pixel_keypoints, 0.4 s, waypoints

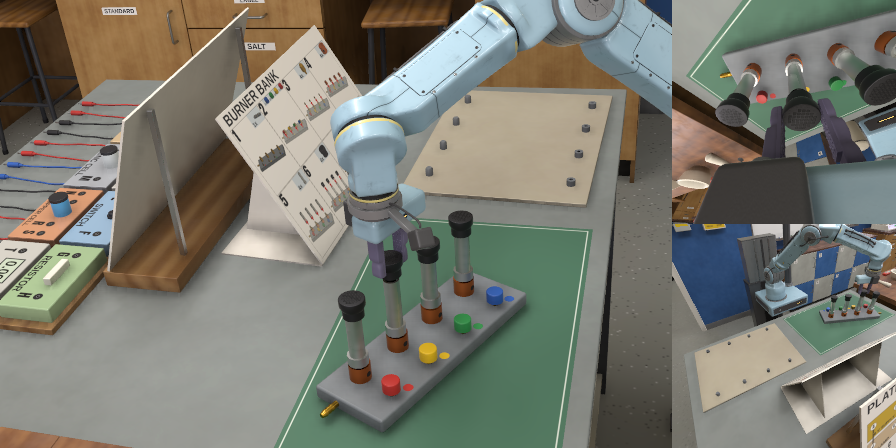R 60 56 1224, 11 85 52, 67 -45 59, 34. Base. Camera 860, -11 -85 -52

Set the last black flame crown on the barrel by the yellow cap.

R537448502534576504555553499
